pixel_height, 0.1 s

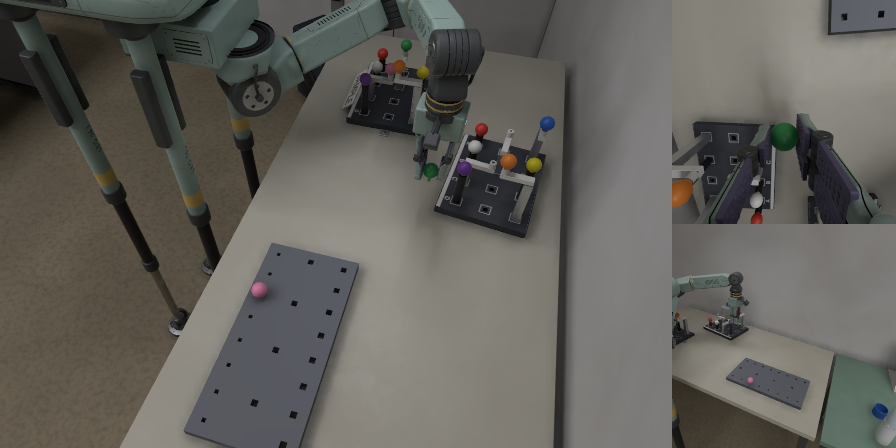R 172 689 690, -1 100 -1, -94 0 35, 27. Base. Camera 876, -1 78 63, 100 1 0

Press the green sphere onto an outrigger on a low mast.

R449150193501501499473 B500500500
